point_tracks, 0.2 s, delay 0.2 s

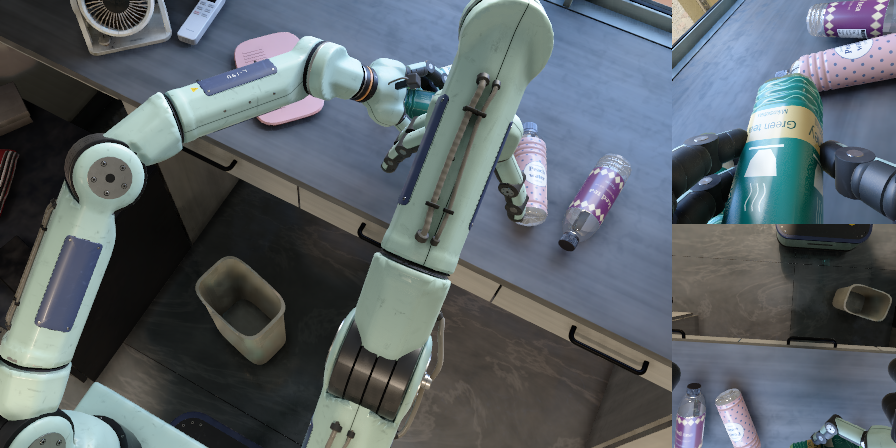R 161 -58 893, -1 45 89, -88 -43 21, 152, tips 0 -92 177, 15 90 178, -15 90 178. L 186 -206 1199, 77 13 62, -2 98 -18, 48, tips 0 36 176, 15 -34 177, -15 -36 178. Camera 1940, 1 -45 -89
0: (471.0, 128.9, 0.786)
1: (512.7, 207.3, 0.876)
2: (396.6, 154.0, 0.911)
3: (0.000, -0.092, 0.177)
4: (0.015, 0.090, 0.178)
5: (-0.015, 0.090, 0.178)
10: (390.0, 93.2, 1.124)
11: (437.4, 127.8, 1.193)
12: (437.2, 92.0, 1.205)
13: (0.000, 0.036, 0.176)
14: (0.015, -0.034, 0.177)
15: (-0.015, -0.036, 0.178)

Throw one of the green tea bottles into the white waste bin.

0: (470.9, 128.9, 0.786)
1: (512.7, 207.3, 0.875)
2: (396.5, 154.0, 0.911)
10: (374.8, 90.7, 1.096)
11: (424.2, 122.4, 1.166)
12: (424.2, 93.6, 1.176)
13: (0.000, 0.010, 0.168)
14: (0.015, -0.015, 0.172)
15: (-0.015, -0.014, 0.172)
